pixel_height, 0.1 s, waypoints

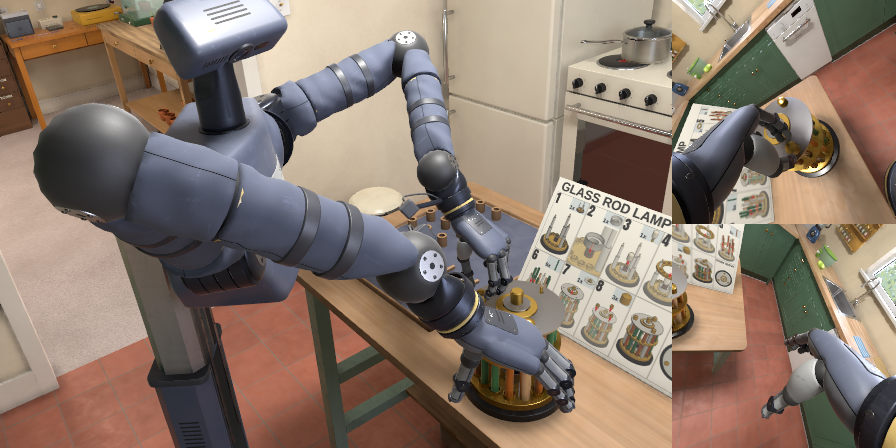R 142 552 541, 0 100 0, 100 0 -3, 96, tips 15 -12 123, 21 106 124, 4 106 125, -13 107 122, -28 104 102. L 188 676 919, 0 100 0, -68 0 73, 26, tips 15 -26 125, 23 -67 125, 6 -68 125, -10 -40 66, -22 -39 60. Base. Camera 892, -5 49 87, 99 11 0

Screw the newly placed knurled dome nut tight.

R506390340 L480285217500483500501t500501500i500500500m499501500r500500500l500500500 B500500499
